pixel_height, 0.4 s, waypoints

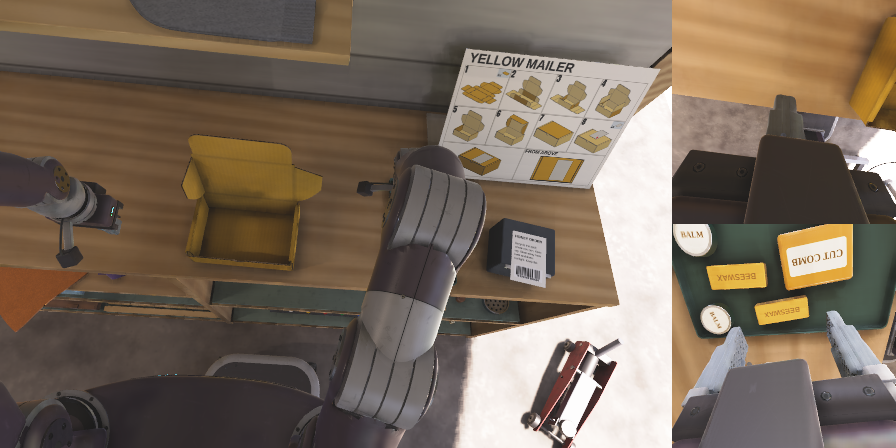R 219 775 331, 18 98 2, 8 0 -100, 86. L -367 723 270, 0 99 10, 100 0 -7, 0. Base. Camera 844, 8 93 37, 100 -8 0

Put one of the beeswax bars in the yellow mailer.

R405223021500500500500 L112225121500500500501
